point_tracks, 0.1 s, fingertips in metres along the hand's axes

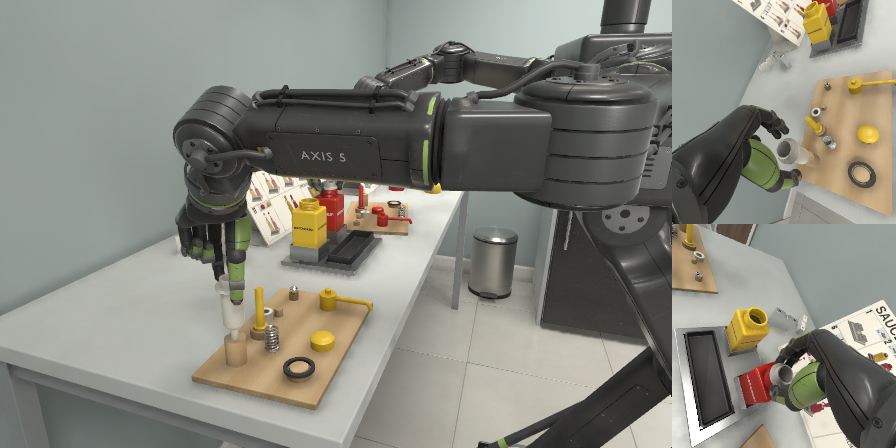R -16 -87 1028, -2 95 31, -92 10 -37, 31, tips 15 23 124, 24 68 125, 6 70 125, -10 43 56, -22 42 51. L -131 71 575, 0 95 31, 38 28 -88, 56, tips 15 -12 124, 23 -82 125, 6 -83 125, -10 -40 66, -22 -39 60. Base. Camera 372, 0 -95 -31
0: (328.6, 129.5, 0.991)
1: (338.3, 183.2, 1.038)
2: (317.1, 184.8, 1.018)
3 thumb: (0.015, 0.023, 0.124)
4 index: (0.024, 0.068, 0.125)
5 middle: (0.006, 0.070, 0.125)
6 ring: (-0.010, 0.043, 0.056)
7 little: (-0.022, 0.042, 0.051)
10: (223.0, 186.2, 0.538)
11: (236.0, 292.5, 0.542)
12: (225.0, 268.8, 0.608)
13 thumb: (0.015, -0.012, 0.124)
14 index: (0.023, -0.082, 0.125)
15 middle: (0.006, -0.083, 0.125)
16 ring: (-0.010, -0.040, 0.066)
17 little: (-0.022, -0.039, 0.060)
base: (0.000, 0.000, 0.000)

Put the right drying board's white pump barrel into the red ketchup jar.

0: (328.8, 129.9, 0.991)
1: (335.5, 183.7, 1.035)
2: (320.3, 184.9, 1.021)
3 thumb: (0.016, 0.040, 0.120)
4 index: (0.023, 0.060, 0.123)
5 middle: (0.006, 0.062, 0.122)
6 ring: (-0.011, 0.042, 0.056)
10: (222.6, 187.2, 0.538)
11: (235.6, 293.5, 0.542)
12: (224.6, 269.8, 0.608)
17 little: (-0.021, -0.039, 0.060)
